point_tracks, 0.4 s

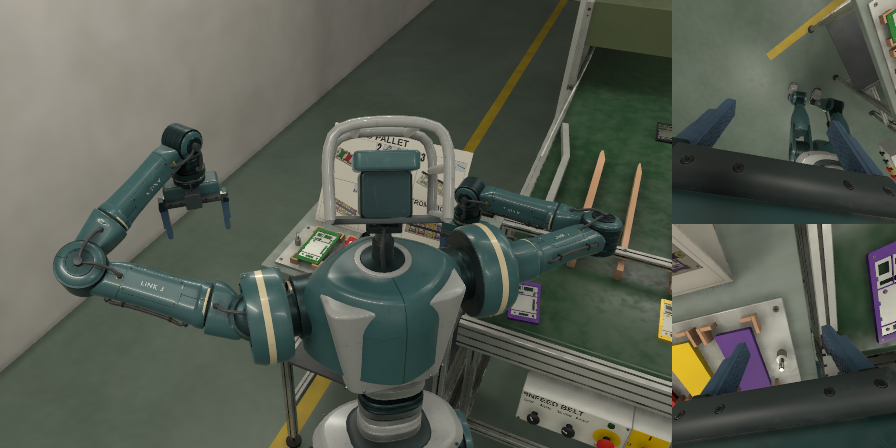R 326 89 1590, 2 79 61, 89 26 -37, 87. L -293 7 1304, 2 80 60, 96 -18 20, 110. Base. Camera 1121, -1 -80 -60
0: (465.0, 220.6, 1.516)
1: (440.4, 251.5, 1.609)
2: (480.1, 262.9, 1.570)
10: (188.7, 179.0, 1.232)
11: (228.3, 221.0, 1.317)
12: (167.0, 231.7, 1.291)
base: (0.000, 0.000, 0.000)

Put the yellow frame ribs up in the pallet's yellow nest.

0: (512.2, 228.9, 1.493)
1: (484.5, 260.3, 1.585)
2: (526.1, 271.7, 1.546)
10: (188.6, 179.1, 1.232)
11: (228.1, 221.1, 1.317)
12: (166.8, 231.7, 1.291)
